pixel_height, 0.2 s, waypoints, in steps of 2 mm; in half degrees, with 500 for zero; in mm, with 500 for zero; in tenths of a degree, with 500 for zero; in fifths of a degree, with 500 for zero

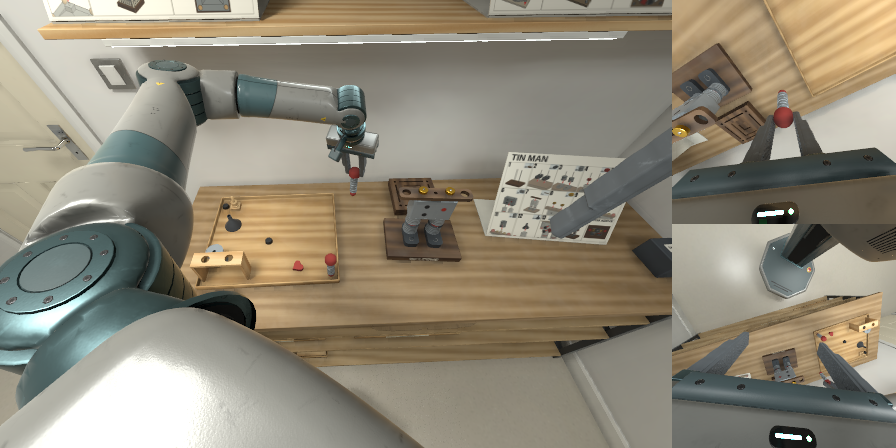R 296 221 145, -18 98 8, -92 -19 35, 128. L 58 531 642, 11 94 33, -94 0 34, 34. Base. Head 36 51. Camera 1582, 0 78 63, 100 0 0

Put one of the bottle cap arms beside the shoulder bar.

R633249680 L375163546500526500491 B500500500
